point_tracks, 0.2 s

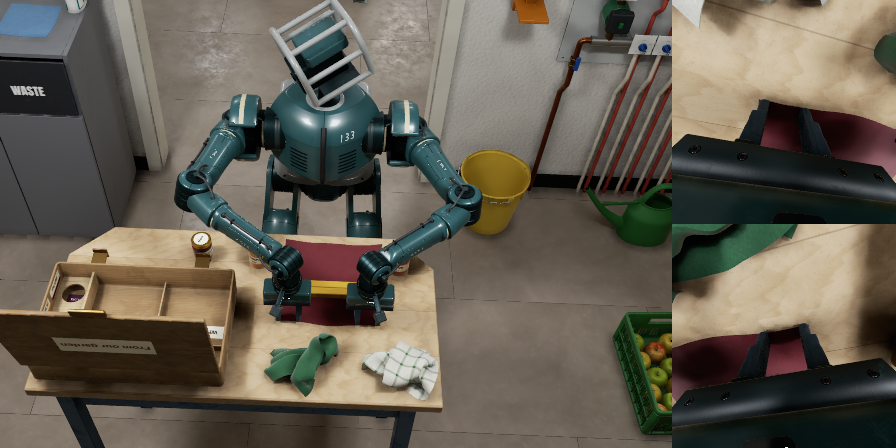R -118 225 1883, -3 66 75, -100 -3 0, 38. L 78 236 1882, -4 66 75, -100 -4 -1, 38. Base. Camera 1586, 3 -66 -75
0: (286.2, 285.2, 1.793)
1: (299.1, 315.1, 1.883)
2: (275.4, 314.2, 1.882)
10: (370.0, 289.9, 1.792)
11: (354.8, 318.4, 1.882)
12: (378.3, 319.3, 1.883)
base: (0.000, 0.000, 0.000)

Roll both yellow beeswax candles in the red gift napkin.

0: (286.2, 286.0, 1.795)
1: (299.1, 315.8, 1.885)
2: (275.4, 315.0, 1.885)
10: (369.9, 290.8, 1.795)
11: (354.7, 319.2, 1.885)
12: (378.2, 320.2, 1.885)
